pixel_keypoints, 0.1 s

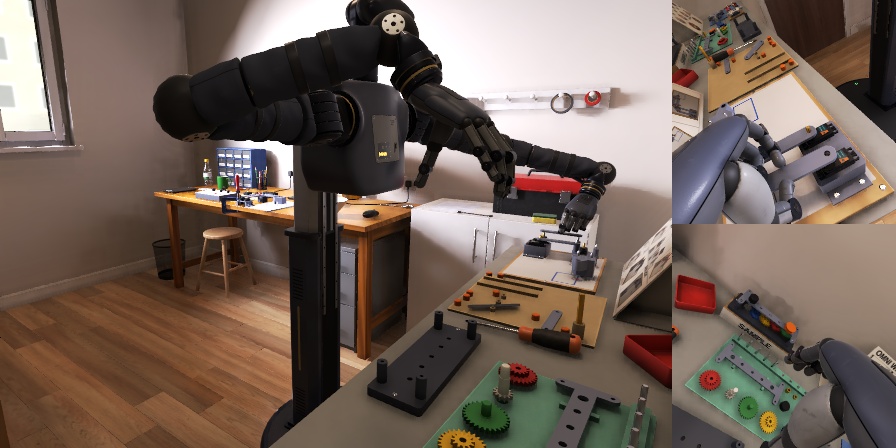R 171 -56 576, 0 97 23, 81 13 -57, 96, tips 15 -12 123, 21 106 124, 4 106 125, -13 107 122, -28 104 102. L 684 33 1263, -23 90 37, 64 -15 76, 6, tips 18 -32 106, 18 -61 108, 6 -45 63, -10 -42 56, -22 -42 51. Base. Camera 388, 0 -97 -22

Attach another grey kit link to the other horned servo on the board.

R628303501t500500500 L740460499724513497722515502t498497498i501504498m500499500r500499499l501501501
